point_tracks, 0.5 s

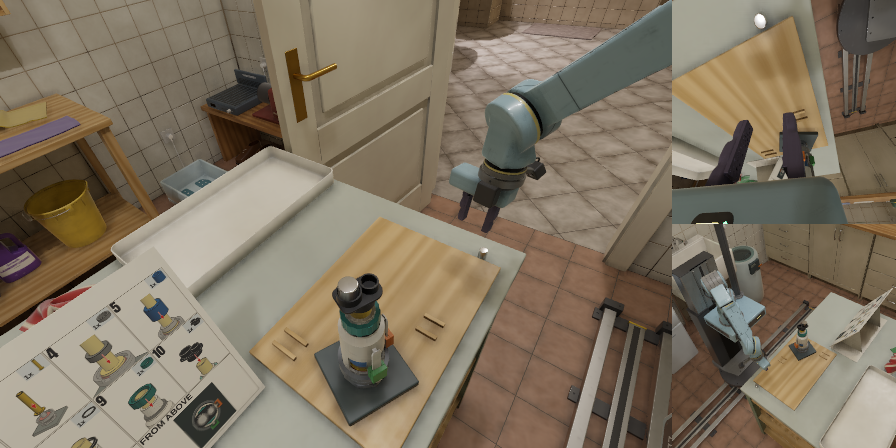R 263 -1 620, -2 79 61, 66 46 -59, 37. Camera 603, -9 -73 -68
0: (504.6, 161.8, 0.547)
1: (469.3, 215.5, 0.637)
2: (498.6, 230.3, 0.604)

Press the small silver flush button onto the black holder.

0: (514.7, 174.8, 0.617)
1: (481.6, 221.9, 0.706)
2: (509.0, 235.0, 0.674)
